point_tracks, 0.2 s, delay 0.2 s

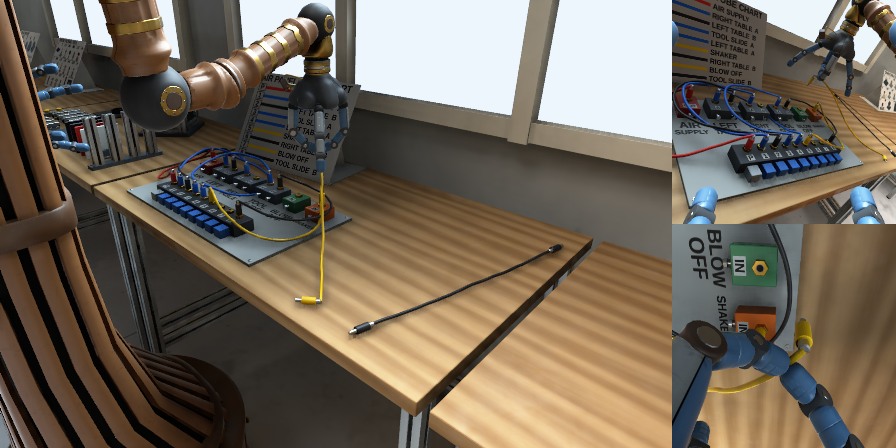R -40 -176 1139, 1 90 44, 100 -3 4, 0, tips 0 -8 165, 121 0 175, 0 10 165, -121 0 175. L -663 -279 1169, 98 -10 16, 4 -71 -70, 195, tips 0 110 179, 110 0 179, 0 -109 179, -109 0 179. Camera 505, 0 -90 -44
0: (317.0, 99.1, 1.086)
1: (314.3, 149.8, 1.139)
2: (322.6, 149.6, 1.139)
3: (0.000, -0.008, 0.165)
4: (0.121, 0.000, 0.175)
5: (0.000, 0.010, 0.165)
6: (-0.121, 0.000, 0.175)
10: (13.4, 113.0, 1.149)
11: (50.0, 69.0, 1.093)
12: (81.0, 145.9, 1.245)
13: (0.000, 0.110, 0.179)
14: (0.110, 0.000, 0.179)
15: (0.000, -0.109, 0.179)
16: (-0.109, 0.000, 0.179)

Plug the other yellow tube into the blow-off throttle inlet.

0: (302.7, 105.6, 1.089)
1: (300.5, 156.1, 1.140)
2: (308.8, 155.6, 1.143)
3: (0.000, -0.002, 0.160)
4: (0.120, 0.000, 0.175)
5: (0.000, 0.002, 0.160)
6: (-0.122, 0.000, 0.175)
10: (13.2, 113.1, 1.149)
11: (49.8, 69.0, 1.093)
12: (80.9, 145.9, 1.244)
15: (0.000, -0.110, 0.179)
16: (-0.110, 0.000, 0.179)
